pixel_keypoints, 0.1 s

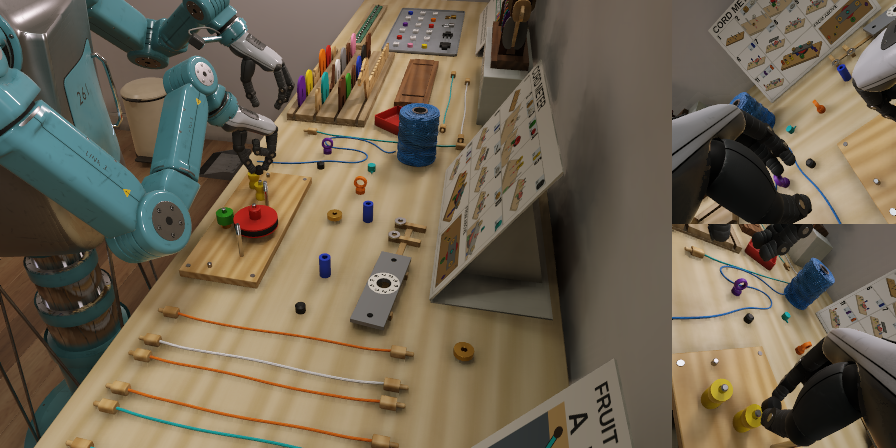R -150 -114 1094, 1 81 59, 93 -23 30, 4, tips 15 33 124, 16 59 125, 6 44 63. L -143 -254 1163, 1 81 59, -99 -6 10, 32, tips 15 -23 124, 22 -70 125, 4 -71 125. Base. Camera 643, -1 -81 -59

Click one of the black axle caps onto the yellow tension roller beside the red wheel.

R417330502418416503427413501t502516494i502484494m500500500 L425230500419315500442317500t500500500i500500500m500500500 B500500500
